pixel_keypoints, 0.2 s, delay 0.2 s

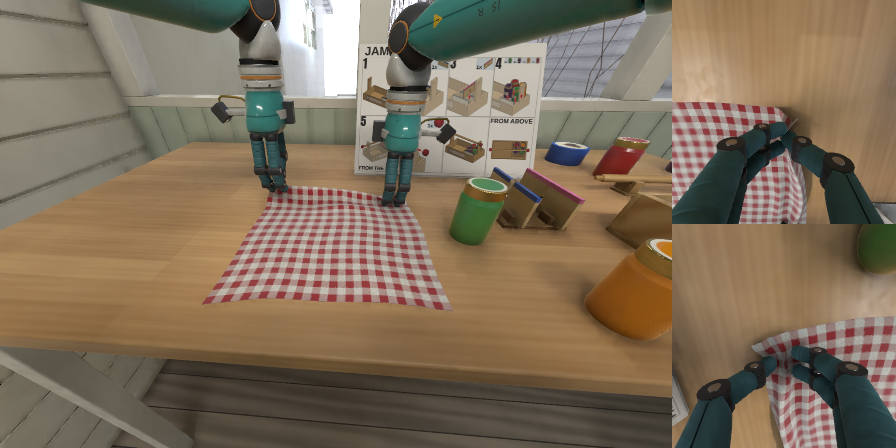R 107 -56 435, 0 82 58, -9 57 -81, 15, tips 0 -16 145, 12 16 146, -12 16 146. L -106 -76 412, 0 82 57, 9 -57 82, 0, tips 0 6 147, 12 -5 147, -12 -5 147. Base. Head 5 35. Camera 220, 0 -82 -57

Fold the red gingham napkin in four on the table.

R564360503553453490554461515t500507500i500494500m500492500 L430327500t500489495i500508496m500508496 B500500500
